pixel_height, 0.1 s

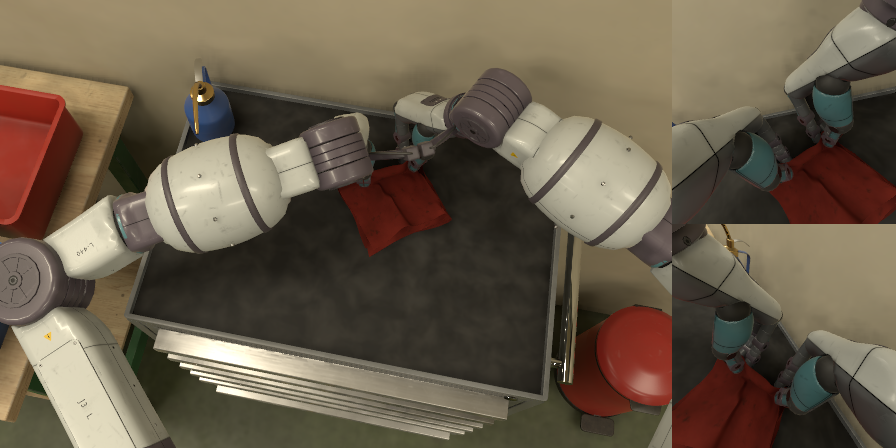R 124 995 515, -6 98 -20, -46 15 87, 0, tips 22 45 154, 30 63 155, 5 63 153. L 40 996 485, 17 97 -14, 14 -17 -98, 0, tips 21 -46 153, 29 -64 155, 6 -63 153. Camera 1030, -1 93 37, 100 1 0

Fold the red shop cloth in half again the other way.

R410153044t504539482i498474487m502492495 L361169043t505463483i499527487m500510495
